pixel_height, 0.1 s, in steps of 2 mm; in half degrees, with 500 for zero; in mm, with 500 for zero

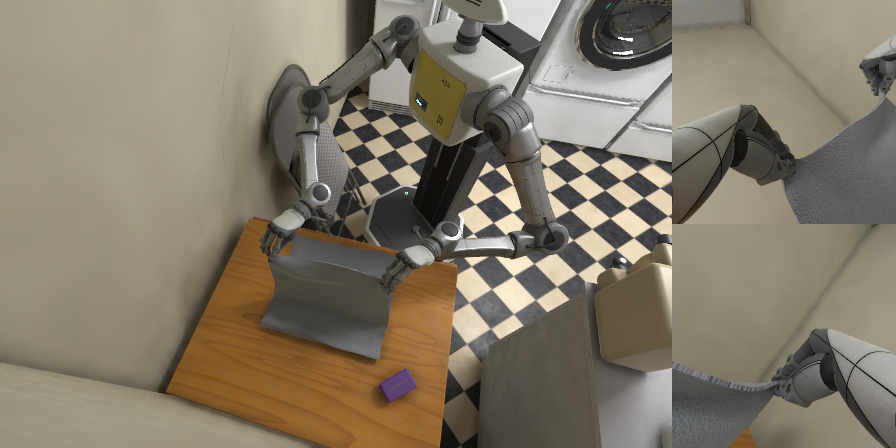R -209 902 440, -51 63 -58, -39 -78 -50, 0, tips 18 45 134, 26 57 137, 5 45 132, -11 51 132. L 125 901 354, -64 52 -57, 44 85 28, 0, tips 17 -42 135, 22 -55 136, 7 -50 135, -11 -52 132. Camera 1889, -2 86 52, 100 2 0

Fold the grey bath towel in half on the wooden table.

R272253488502500498501t503525489i495481492m500499499r500501500 L385279489503500498500t504472488i500518493m498507496r500500500
